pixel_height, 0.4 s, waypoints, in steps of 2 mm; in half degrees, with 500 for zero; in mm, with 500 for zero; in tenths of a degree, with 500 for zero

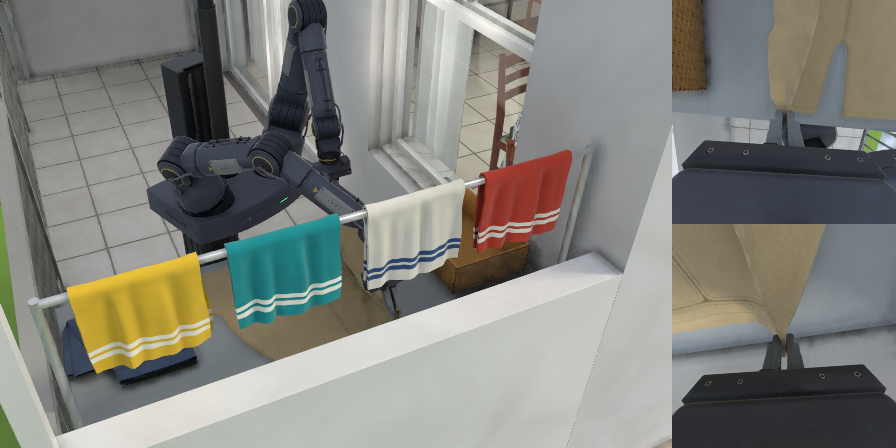R 147 1258 1291, 28 86 -42, 90 -8 43, 7. L -10 1182 1683, 9 97 -20, -90 0 -43, 4. Base. Camera 2143, 0 60 80, 100 0 0

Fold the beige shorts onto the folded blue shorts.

R390308446502500496501 L323198487503500502496 B500500500
